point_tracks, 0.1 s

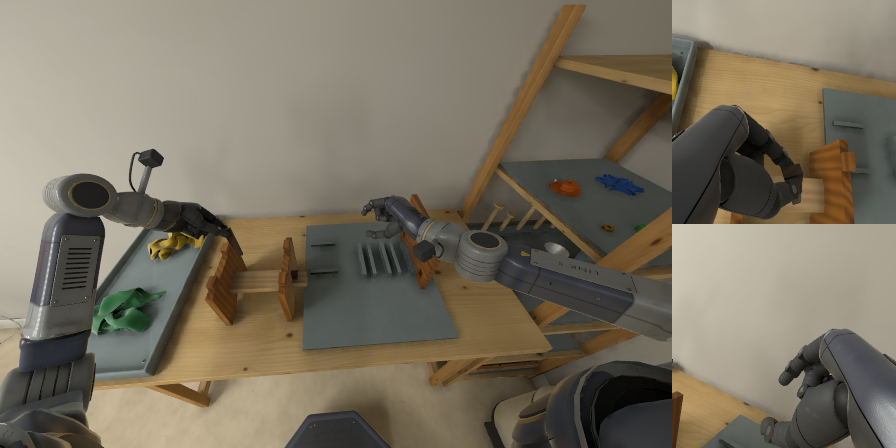R 78 -4 538, -62 25 74, -20 -97 15, 22, tips 15 21 125, 15 72 125, 7 44 74, -10 40 66, -21 39 60. L -267 19 537, 74 52 42, 30 30 -91, 1, tips 16 -36 124, 17 -58 126, 6 -46 63, -10 -43 56, -22 -42 51. Base. Camera 1495, 0 -72 -69
0: (411.1, 206.2, 0.449)
1: (369.4, 229.8, 0.535)
2: (365.5, 213.0, 0.541)
3: (0.015, 0.021, 0.125)
4: (0.015, 0.072, 0.125)
5: (0.007, 0.044, 0.074)
6: (-0.010, 0.040, 0.066)
7: (-0.021, 0.039, 0.060)
10: (170.9, 202.8, 0.487)
11: (222.7, 232.2, 0.528)
12: (224.0, 229.4, 0.546)
13: (0.016, -0.036, 0.124)
14: (0.017, -0.058, 0.126)
15: (0.006, -0.046, 0.063)
16: (-0.010, -0.043, 0.056)
17: (-0.022, -0.042, 0.051)
base: (0.000, 0.000, 0.000)

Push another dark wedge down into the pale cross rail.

0: (417.3, 200.5, 0.457)
1: (378.0, 227.4, 0.544)
2: (371.8, 211.4, 0.549)
4: (0.015, 0.071, 0.125)
10: (161.0, 202.8, 0.488)
11: (212.4, 233.9, 0.528)
12: (214.2, 230.8, 0.547)
13: (0.018, -0.050, 0.119)
14: (0.019, -0.044, 0.120)
15: (0.006, -0.045, 0.064)
16: (-0.011, -0.043, 0.056)
